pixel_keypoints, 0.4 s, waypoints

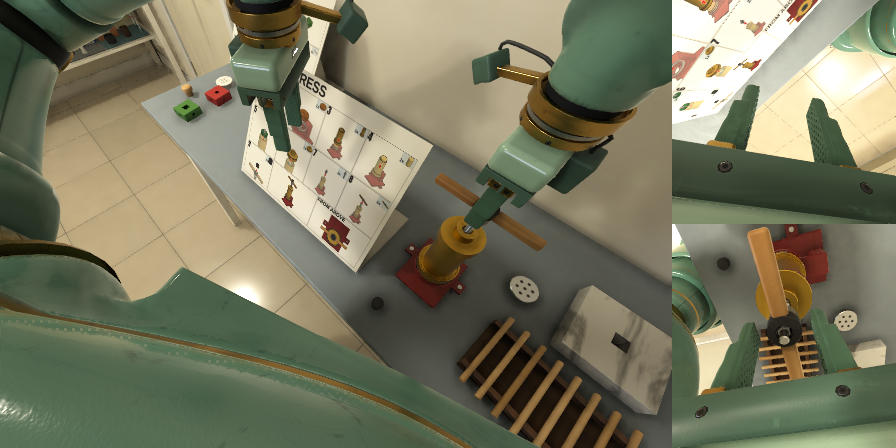R 192 -24 332, 0 51 86, 72 -60 35, 46. L -68 -135 376, 0 51 86, -22 84 -50, 44. Base. Camera 548, 0 -51 -86

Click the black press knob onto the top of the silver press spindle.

R734325429 L444243517 B500500500
